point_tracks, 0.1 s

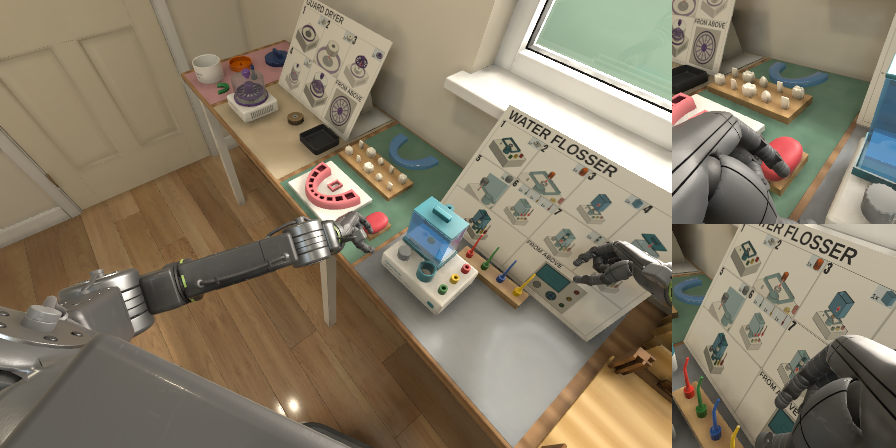R 424 80 575, -46 37 81, 40 -73 55, 12, tips 12 22 105, 12 57 106, 5 37 62, -9 34 55, -18 32 50. L 73 33 713, 64 47 61, 0 80 -60, 24, tips 13 -14 104, 13 -64 105, 5 -37 62, -8 -34 53, -18 -33 47. Base. Camera 684, 0 -60 -80
0: (667.3, 248.1, 0.478)
1: (579.6, 276.7, 0.566)
2: (579.4, 261.8, 0.584)
3: (0.012, 0.022, 0.105)
4: (0.012, 0.057, 0.106)
5: (0.005, 0.037, 0.062)
6: (-0.009, 0.034, 0.055)
7: (-0.018, 0.032, 0.050)
10: (333.1, 211.0, 0.640)
11: (369.6, 246.8, 0.700)
12: (368.4, 229.9, 0.727)
13: (0.013, -0.014, 0.104)
14: (0.013, -0.064, 0.105)
15: (0.005, -0.037, 0.062)
16: (-0.008, -0.034, 0.053)
17: (-0.018, -0.033, 0.047)
base: (0.000, 0.000, 0.000)

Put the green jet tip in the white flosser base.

0: (667.0, 248.0, 0.478)
1: (579.4, 276.5, 0.567)
2: (579.2, 261.8, 0.584)
4: (0.012, 0.056, 0.105)
6: (-0.009, 0.034, 0.056)
7: (-0.018, 0.033, 0.050)
10: (313.4, 201.6, 0.637)
11: (351.7, 238.5, 0.697)
12: (351.2, 221.8, 0.723)
15: (0.005, -0.037, 0.061)
16: (-0.008, -0.034, 0.055)
17: (-0.018, -0.033, 0.048)
